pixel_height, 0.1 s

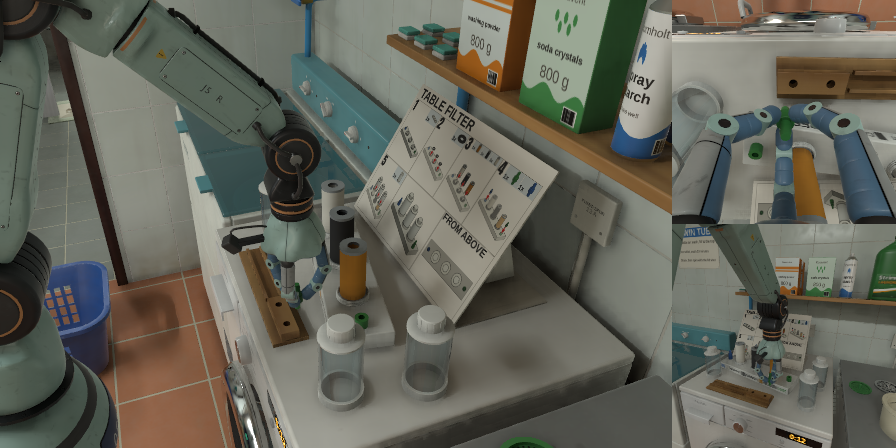R -63 567 688, 0 100 1, 16 0 99, 12, tips 0 -12 146, 12 7 146, -13 8 146. Base. Camera 659, 0 54 84, 100 0 0

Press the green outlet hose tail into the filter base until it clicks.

R326293097499500500489t500519489i478487484m523487484 B500500500
